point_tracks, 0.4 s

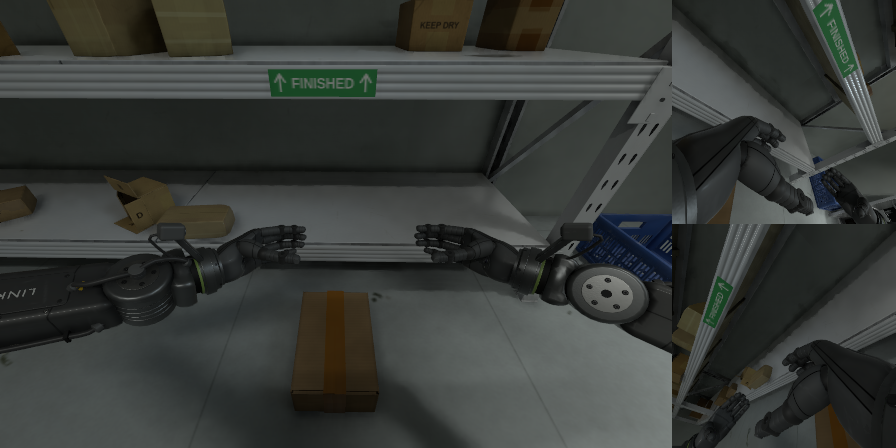R 146 30 410, -100 -1 3, 3 -40 92, 75, tips 13 -4 105, 18 83 105, 3 83 106, -10 83 102, -23 82 89. L -62 32 414, 100 0 2, 2 40 -92, 75, tips 13 5 105, 18 -83 105, 3 -83 105, -11 -83 102, -23 -82 89. Base. Head 0 37. Camera 717, 0 -80 -60
0: (508.0, 243.2, 0.407)
1: (439.4, 258.2, 0.367)
2: (421.0, 229.6, 0.453)
3: (0.013, -0.004, 0.105)
4: (0.018, 0.083, 0.105)
5: (0.003, 0.083, 0.106)
6: (-0.010, 0.083, 0.102)
7: (-0.023, 0.082, 0.089)
10: (217.9, 243.3, 0.412)
11: (291.1, 259.2, 0.370)
12: (298.6, 230.5, 0.458)
13: (0.013, 0.005, 0.105)
14: (0.018, -0.083, 0.105)
15: (0.003, -0.083, 0.105)
16: (-0.011, -0.083, 0.102)
17: (-0.023, -0.082, 0.089)
base: (0.000, 0.000, 0.000)
head: (0.001, 0.640)

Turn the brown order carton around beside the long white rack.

0: (507.7, 243.5, 0.407)
1: (439.2, 258.6, 0.367)
2: (420.8, 229.8, 0.454)
5: (0.004, 0.083, 0.106)
7: (-0.024, 0.083, 0.088)
10: (219.9, 247.0, 0.420)
11: (291.1, 253.8, 0.375)
12: (298.6, 232.0, 0.466)
13: (0.013, 0.004, 0.105)
